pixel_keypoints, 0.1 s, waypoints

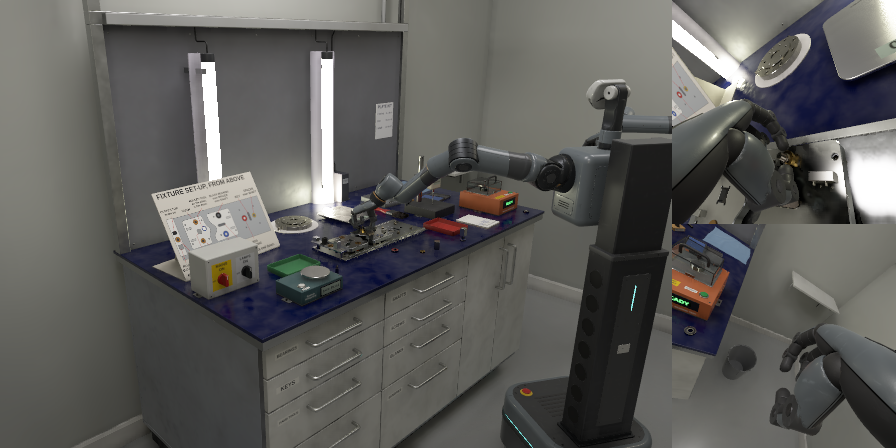R 1109 -280 2367, -2 95 32, -41 -30 86, 10, tips 17 28 108, 26 65 109, 6 44 75, -13 40 67. L 99 25 2126, -3 96 28, 96 11 -26, 10, tips 17 -27 108, 25 -61 109, 6 -45 64, -14 -43 57. Base. Camera 733, 0 -95 -32

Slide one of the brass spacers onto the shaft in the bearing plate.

R758361500757403497749401502t499500500i500500500m500500500r500500500 L526464500529509499520508501t500509501i501489500m500501505r500502505 B500500500
